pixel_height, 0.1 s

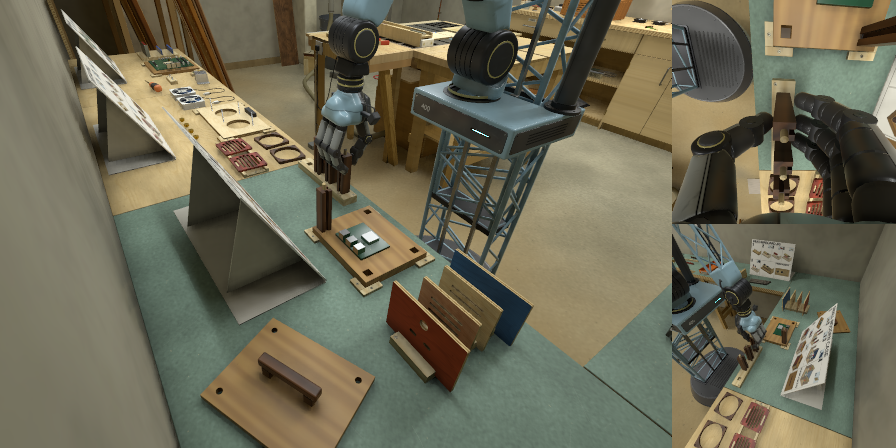R 33 435 827, -3 100 -2, -83 -3 -55, 24, tips 0 -25 176, 30 21 178, 0 22 178, -30 21 178. Base. Camera 554, 2 62 79, 100 -2 0

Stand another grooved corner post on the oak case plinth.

R344158119500500500496t500501501i500494500m500499500r500494500 B500500500
